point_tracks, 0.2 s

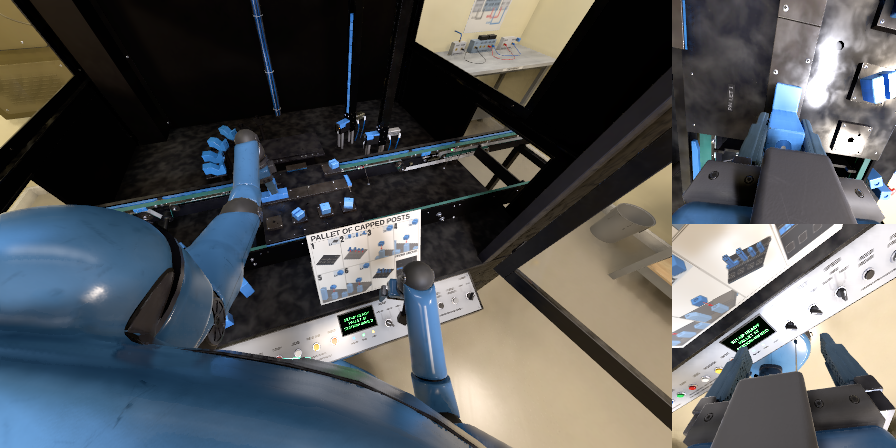R 203 248 742, 1 53 85, 99 10 -7, 94. L -261 -154 932, 16 55 82, 29 77 -57, 42. Base. Head 22 53. Camera 876, 0 -60 -80
0: (405.6, 287.3, 0.640)
1: (378.9, 295.7, 0.746)
2: (413.7, 299.8, 0.738)
10: (259.5, 163.9, 0.834)
11: (273.1, 191.1, 0.914)
12: (271.2, 181.1, 0.950)
base: (0.000, 0.000, 0.000)
head: (0.382, 0.923)

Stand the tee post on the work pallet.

0: (405.7, 287.3, 0.640)
1: (378.9, 295.7, 0.745)
2: (413.8, 299.9, 0.738)
10: (259.5, 164.0, 0.834)
11: (273.5, 193.0, 0.908)
12: (270.9, 179.5, 0.957)
